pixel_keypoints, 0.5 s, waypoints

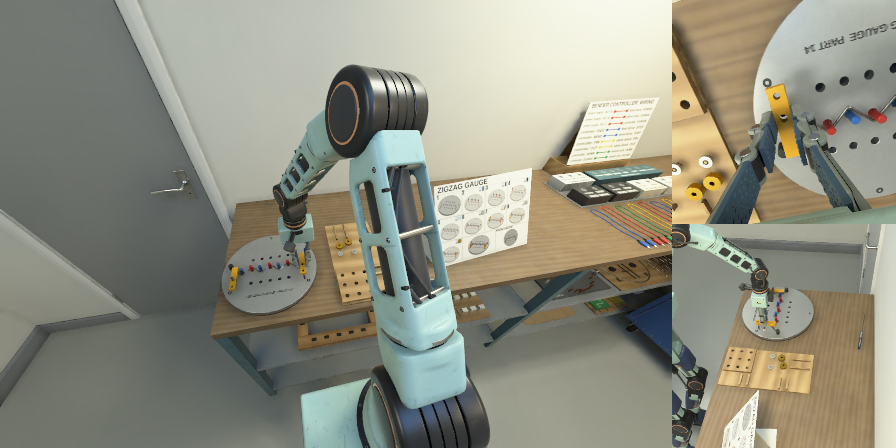R -114 126 768, 0 73 69, -98 13 -13, 19. Base. Camera 693, 0 -72 -69

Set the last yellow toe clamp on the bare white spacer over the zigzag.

R462521510470556508462557510 B500500500
